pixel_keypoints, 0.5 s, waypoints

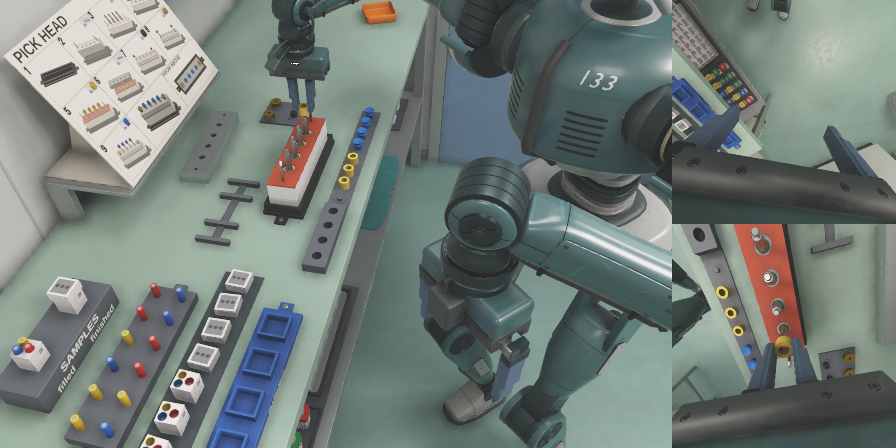R -66 -245 1232, 5 71 70, -97 -14 21, 21. L 138 130 649, 6 71 70, 51 59 -63, 110. Base. Camera 822, -6 -71 -70

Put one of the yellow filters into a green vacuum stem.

R462250508475330508461327506 L638571500 B500500500
